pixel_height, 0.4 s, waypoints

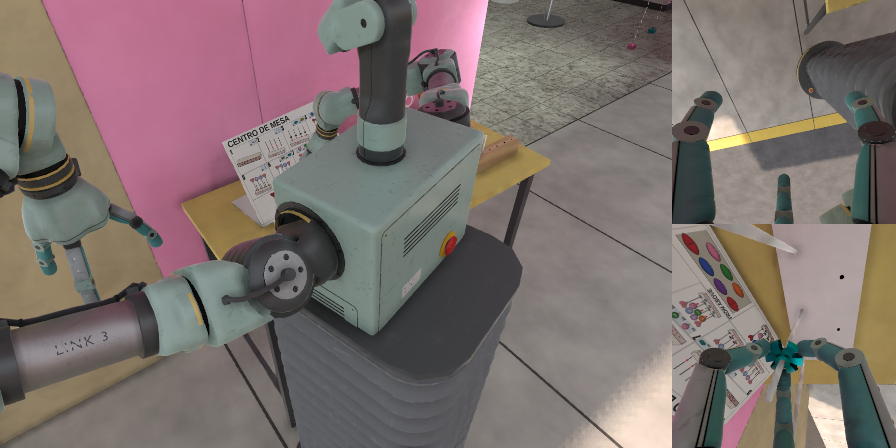R -82 769 1112, -20 96 21, -28 15 -95, 36, tips 0 -26 146, 22 12 145, -23 13 146. L -337 444 416, 0 100 0, 64 0 77, 142, tips 0 82 147, 71 -41 147, -71 -41 147. Base. Camera 988, -3 66 75, 100 4 0

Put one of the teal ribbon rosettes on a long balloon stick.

R319179182522500523485t500504499i497498499m504499499 L101271545 B500500500
